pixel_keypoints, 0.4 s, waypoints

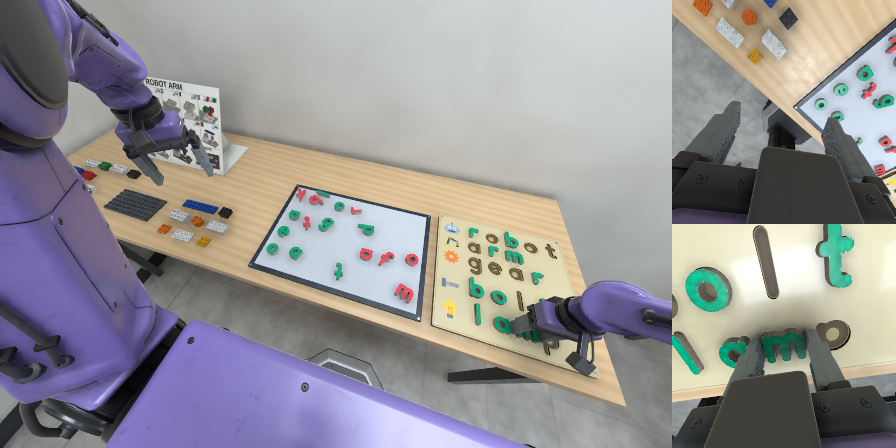R 462 257 537, 0 59 81, 95 25 -18, 49. L -337 -112 495, 0 59 81, 96 -23 17, 94. Base. Camera 603, 0 -59 -81

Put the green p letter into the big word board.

R739636470679648476711662475 L311345500 B500500500
